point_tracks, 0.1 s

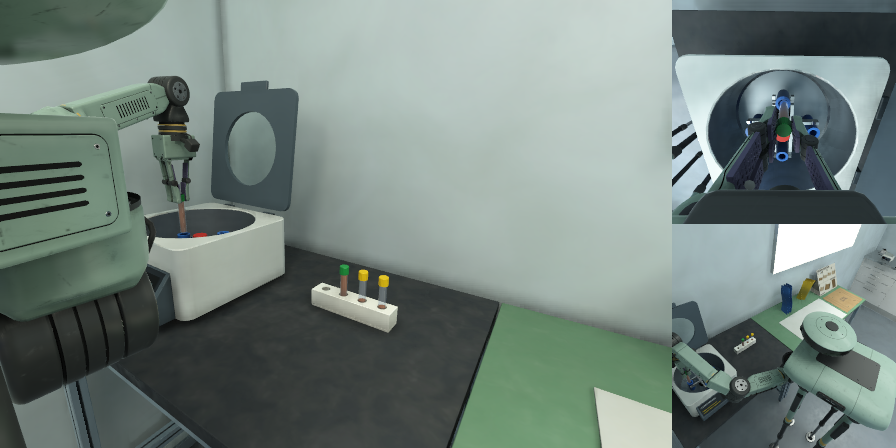R -399 -75 847, -2 96 27, 54 -22 81, 18. Base. Camera 385, 2 -96 -27
0: (173.5, 145.4, 0.815)
1: (171.5, 194.8, 0.832)
2: (185.4, 192.6, 0.863)
base: (0.000, 0.000, 0.000)

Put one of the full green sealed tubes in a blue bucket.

0: (173.4, 147.9, 0.816)
1: (175.0, 196.6, 0.840)
2: (182.2, 195.4, 0.857)
